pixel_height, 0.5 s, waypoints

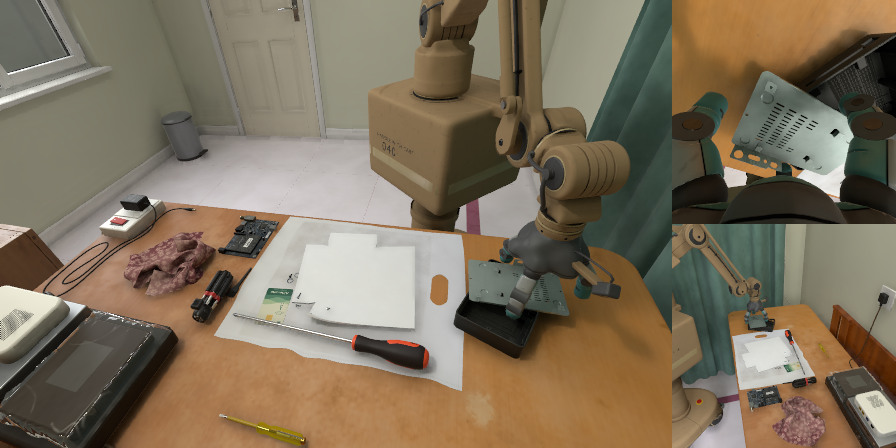R 295 458 372, 0 100 0, -96 0 29, 121, tips 0 -72 121, 61 35 121, -61 35 121. Camera 508, -6 62 78, 100 10 0

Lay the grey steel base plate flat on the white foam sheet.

R533281050500500500504t500498499i503502499m497501499
